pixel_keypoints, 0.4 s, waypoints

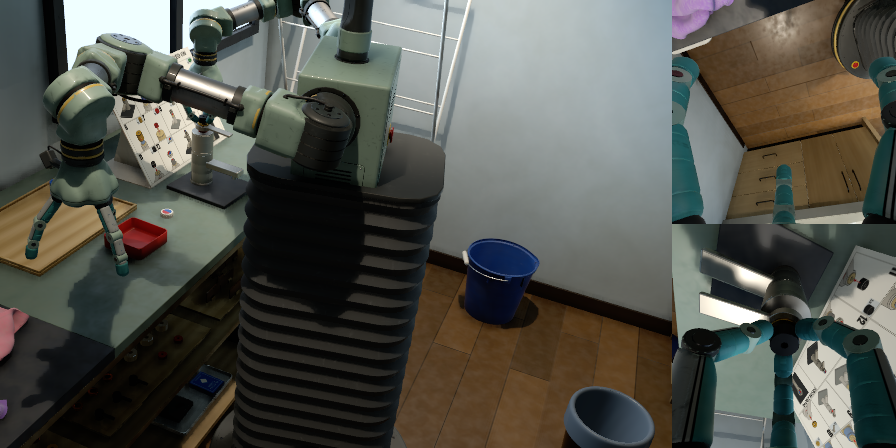R -350 -284 1979, -11 86 50, -82 -36 44, 25, tips 0 -19 145, 18 10 146, -20 11 146. L -383 33 1159, -11 86 50, 15 -48 86, 142, tips 0 82 147, 71 -41 147, -71 -41 147. Base. Camera 1786, 11 -86 -50

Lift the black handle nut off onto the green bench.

R369273500365345492370332508t500492501i507504500m495504500 L249428500275494500229572500 B500500500
